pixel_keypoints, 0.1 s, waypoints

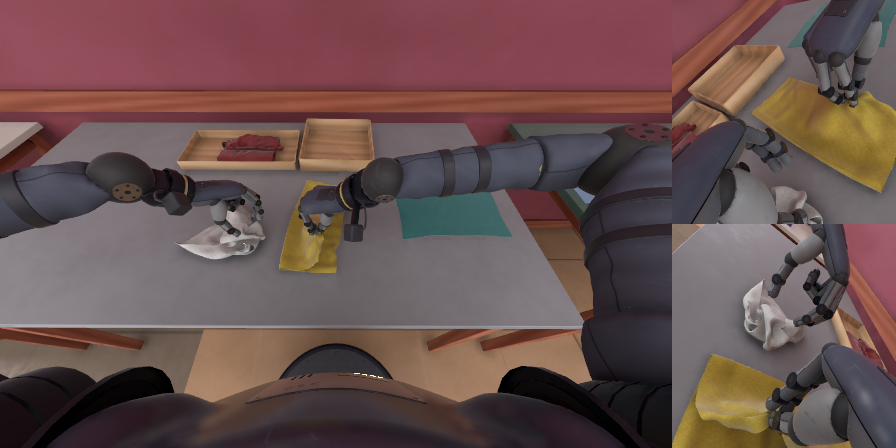R -50 11 531, -13 54 83, -94 -32 7, 0, tips 14 38 126, 24 50 126, 6 52 126, -10 43 56, -22 42 51. L -204 -4 510, 18 66 73, -59 67 -46, 44, tips 15 -17 124, 23 -77 125, 7 -77 125, -10 -40 66, -21 -39 59. Base. Head 0 54. Camera 522, 0 -58 -81

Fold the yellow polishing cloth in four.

R481457506484508504473503505t502516495i498494498m499494497r500500500l500500500 L381433499398513496422481503t500500500i500500500m500500500r500500500l501500500 B500500500
